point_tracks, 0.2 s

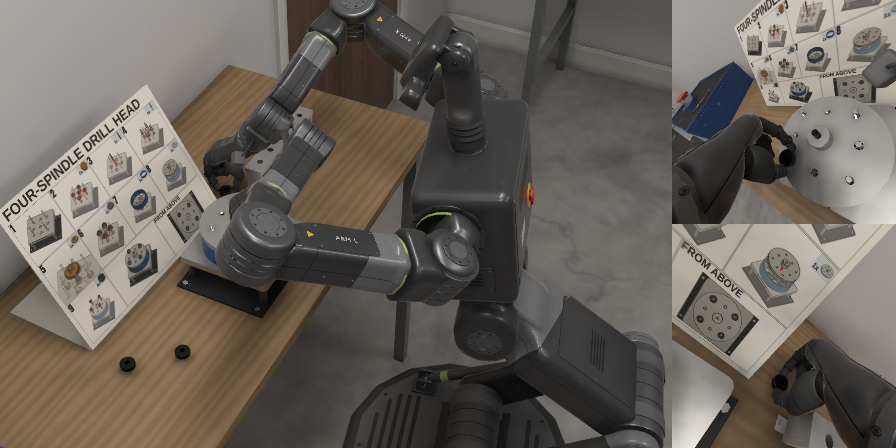R -228 -74 2082, 0 73 68, -92 -27 29, 11, tips 15 29 124, 15 66 125, 6 45 63, -10 43 56, -22 41 51. L -149 21 1817, 0 73 68, 96 -20 21, 2, tips 1 -35 124, 29 -59 125, 7 -44 70, -10 -42 61, -22 -41 56. Camera 1391, 0 -73 -68
0: (219.9, 141.4, 2.000)
1: (231.1, 189.1, 2.078)
2: (217.7, 185.2, 2.087)
3: (0.015, 0.029, 0.124)
4: (0.015, 0.066, 0.125)
5: (0.006, 0.045, 0.063)
6: (-0.010, 0.043, 0.056)
7: (-0.022, 0.041, 0.051)
10: (248.3, 184.4, 1.735)
11: (258.2, 233.6, 1.820)
12: (246.2, 236.0, 1.815)
13: (0.001, -0.035, 0.124)
14: (0.029, -0.059, 0.125)
15: (0.007, -0.044, 0.070)
16: (-0.010, -0.042, 0.061)
17: (-0.022, -0.041, 0.056)

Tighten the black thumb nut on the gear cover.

0: (219.8, 141.5, 2.000)
1: (228.6, 188.5, 2.079)
2: (220.0, 186.0, 2.085)
3: (0.016, 0.039, 0.121)
4: (0.016, 0.057, 0.123)
6: (-0.011, 0.042, 0.056)
7: (-0.021, 0.040, 0.052)
10: (248.1, 184.9, 1.735)
11: (258.8, 233.8, 1.820)
12: (245.3, 236.6, 1.814)
13: (-0.003, -0.033, 0.124)
14: (0.032, -0.062, 0.125)
